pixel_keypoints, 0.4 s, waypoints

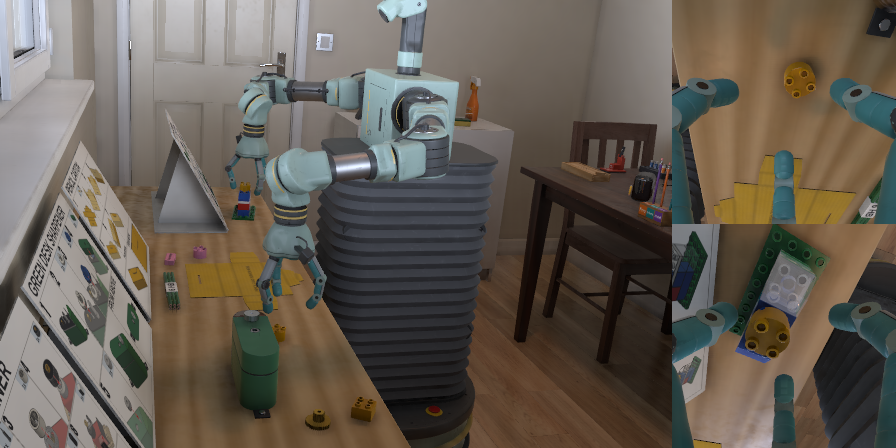R -248 -110 2076, -10 94 32, 99 9 6, 76, tips 0 -47 146, 39 23 146, -40 23 147. L -93 138 1330, -7 96 28, -60 18 -78, 76, tips 0 47 147, 39 -23 146, -40 -23 147. Base. Camera 598, 7 -95 -29

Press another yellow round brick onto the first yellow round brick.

R416373498395431498431435498t500500500i500500500m500500500 L453518500431621498466599502i500500500m500499499 B500500500
